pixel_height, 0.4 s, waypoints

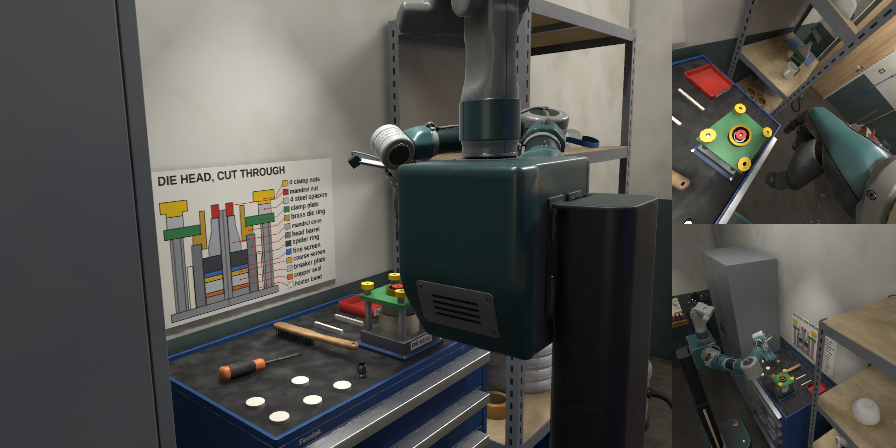R 156 222 1156, 0 100 0, 58 0 81, 47, tips 15 4 124, 15 89 125, 6 43 74, -10 40 66, -21 39 60. Base. Camera 496, -1 16 99, 100 4 0

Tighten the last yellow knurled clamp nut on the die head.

done
